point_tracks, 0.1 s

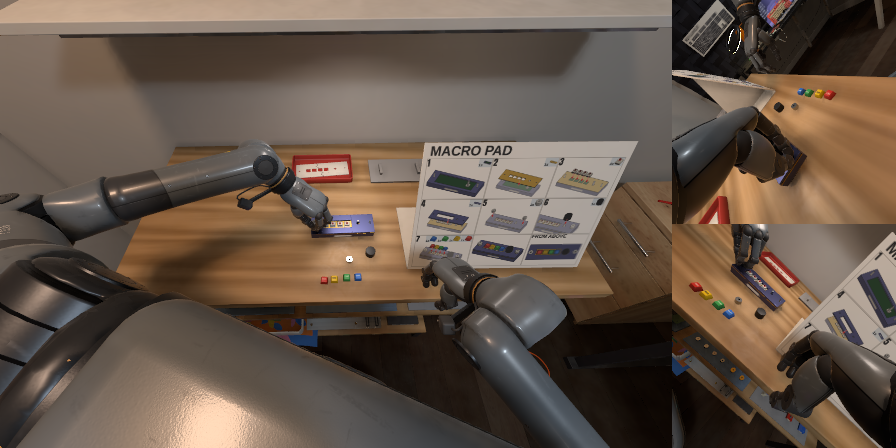R 213 147 555, 1 60 80, -16 -79 60, 31, tips 17 23 123, 26 71 125, 6 71 125, -13 40 67. L -59 1 668, 6 49 87, -94 -25 21, 0, tips 18 -41 122, 24 -52 123, 6 -59 123, -14 -43 56. Head 22 56. Camera 596, 0 -56 -83
0: (454.0, 265.2, 0.459)
1: (438.8, 303.2, 0.540)
2: (429.5, 280.6, 0.570)
3: (0.017, 0.023, 0.123)
4: (0.026, 0.071, 0.125)
5: (0.006, 0.071, 0.125)
6: (-0.013, 0.040, 0.067)
10: (304.8, 196.4, 0.564)
11: (308.7, 222.4, 0.670)
12: (315.8, 224.3, 0.666)
13: (0.018, -0.041, 0.122)
14: (0.024, -0.052, 0.123)
15: (0.006, -0.059, 0.123)
16: (-0.014, -0.043, 0.056)
head: (0.382, 0.978)

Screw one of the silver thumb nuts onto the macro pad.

0: (454.0, 265.2, 0.459)
1: (438.8, 303.2, 0.540)
2: (429.5, 280.7, 0.570)
3: (0.017, 0.023, 0.124)
4: (0.026, 0.070, 0.125)
5: (0.006, 0.070, 0.125)
6: (-0.013, 0.040, 0.066)
10: (305.1, 195.8, 0.563)
11: (309.5, 221.0, 0.671)
12: (315.7, 224.5, 0.664)
13: (0.017, -0.045, 0.121)
15: (0.006, -0.058, 0.123)
16: (-0.013, -0.042, 0.057)
